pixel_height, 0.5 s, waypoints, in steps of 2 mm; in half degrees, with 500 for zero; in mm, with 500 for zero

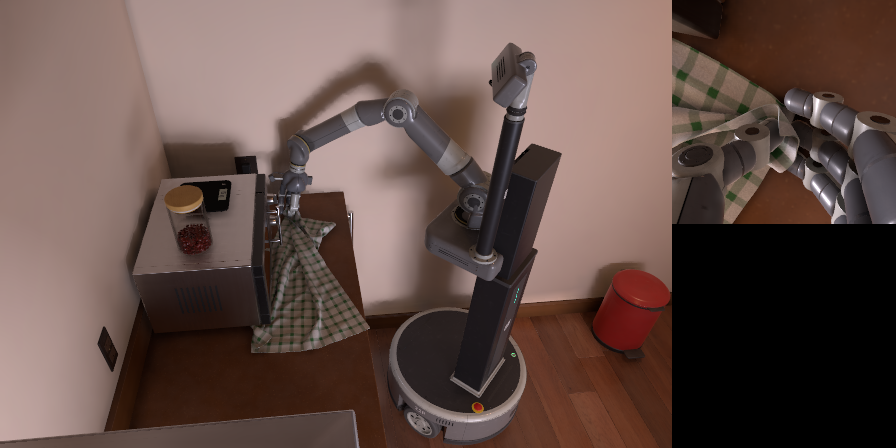R -197 1214 1549, -21 96 -17, -24 11 96, 1, tips 0 -11 176, 30 9 178, 0 13 179, -30 10 178. Camera 2166, -1 64 77, 100 1 0

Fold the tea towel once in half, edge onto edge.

R288207478500500500517t500487500i500513500m500509498r500513500
